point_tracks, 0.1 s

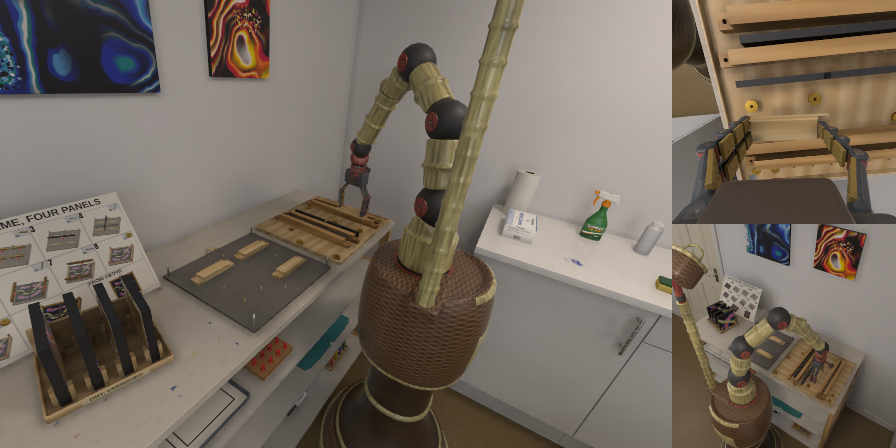R 72 -67 1415, -11 88 46, -82 -34 46, 101. Base. Camera 1515, 10 -89 -45
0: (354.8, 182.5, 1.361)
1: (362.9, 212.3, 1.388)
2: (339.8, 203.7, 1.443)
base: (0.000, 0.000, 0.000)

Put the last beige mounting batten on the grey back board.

0: (348.3, 184.5, 1.315)
1: (354.9, 215.4, 1.337)
2: (335.3, 206.5, 1.399)
